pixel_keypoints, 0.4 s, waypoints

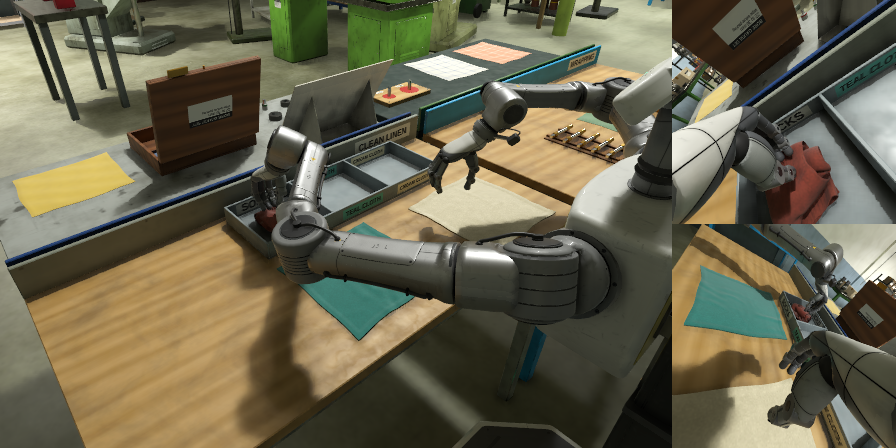R 307 -99 1247, 2 82 57, -100 4 -3, 59, tips 12 13 134, 25 88 136, 7 88 135, -12 89 131. L -165 -51 1290, 7 85 52, 69 33 -64, 14, tips 16 -35 134, 25 -66 136, 6 -66 136, -12 -66 131. Base. Camera 755, -1 -82 -58

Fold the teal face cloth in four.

R622380500628441500602443500t500500500i500500500m500500500r500500500 L449422475460487474451480478t500501500i500500500m500500500r500500500 B500500500
